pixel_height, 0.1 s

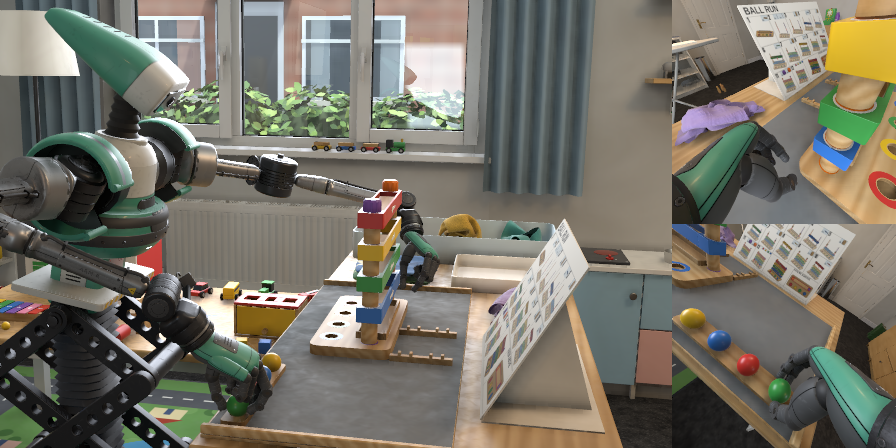R -148 515 1185, -1 98 21, 100 0 2, 30, tips 15 23 124, 24 68 125, 6 68 125, -10 43 56, -22 42 51. L 181 492 1823, -33 87 -37, -76 0 66, 10, tips 15 -27 125, 16 -62 125, 6 -43 74, -10 -41 66, -21 -39 60. Base. Camera 549, 0 19 98, 100 -1 0

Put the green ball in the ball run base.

R237402035500500500485t501509498i499495499m500496499r500500500l500500500 L409284058500500500493t500496499i500501499m501500500r500500500l500500500 B500500500
